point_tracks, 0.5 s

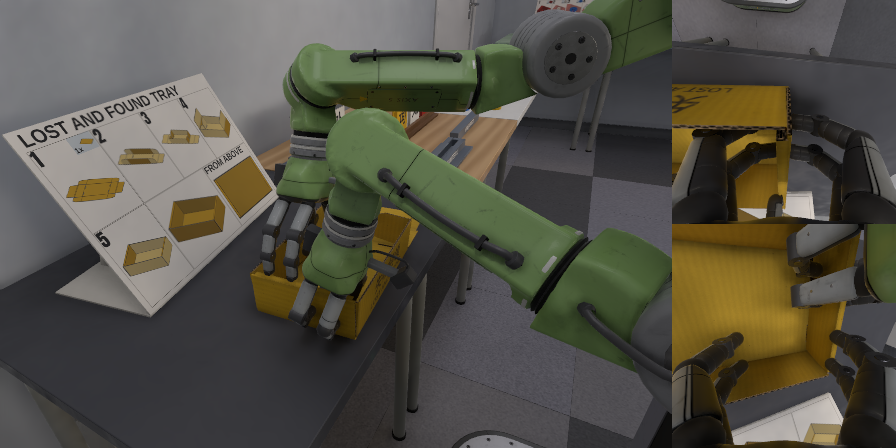R -51 51 627, -10 97 23, -40 17 -90, 96, tips 18 -53 147, 18 59 146, -18 58 146, -18 -53 147. L -15 128 570, -19 79 58, -43 46 -77, 6, tips 18 11 129, 18 -11 129, -18 -10 130, -18 11 128. Base. Camera 1169, -5 -87 -49
0: (307.6, 177.0, 0.600)
1: (317.5, 248.6, 0.679)
2: (280.4, 267.5, 0.575)
3: (0.018, -0.053, 0.147)
4: (0.018, 0.059, 0.146)
5: (-0.018, 0.058, 0.146)
6: (-0.018, -0.053, 0.147)
10: (341.2, 250.6, 0.501)
11: (319.4, 323.8, 0.560)
12: (327.9, 311.8, 0.580)
13: (0.018, 0.011, 0.129)
14: (0.018, -0.011, 0.129)
15: (-0.018, -0.010, 0.130)
16: (-0.018, 0.011, 0.128)
base: (0.000, 0.000, 0.000)

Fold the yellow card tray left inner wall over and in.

0: (310.5, 192.2, 0.609)
1: (323.0, 257.3, 0.689)
2: (292.1, 280.4, 0.605)
4: (0.018, 0.012, 0.142)
5: (-0.018, 0.013, 0.142)
10: (341.0, 243.7, 0.495)
11: (318.6, 319.0, 0.554)
12: (328.0, 306.0, 0.575)
13: (0.018, 0.012, 0.129)
14: (0.018, -0.013, 0.130)
15: (-0.018, -0.012, 0.131)
16: (-0.018, 0.012, 0.128)
base: (0.000, 0.000, -0.001)
